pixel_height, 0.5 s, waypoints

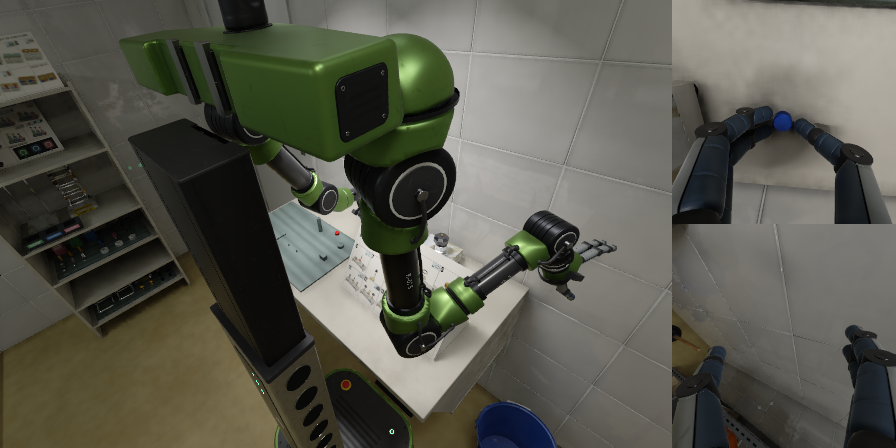R 537 644 543, 82 50 26, 43 -86 28, 126, tips 0 -75 146, 12 74 147, -12 74 147. L 37 922 1149, 3 100 -4, -63 5 77, 23, tips 0 20 144, 12 -21 146, -12 -20 146. Base. Camera 939, -7 61 79, 99 12 0

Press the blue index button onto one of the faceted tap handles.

R586271294t500500500i500500500m500500500 L367224017500500500487t500494501i500508500m500508500 B500500500
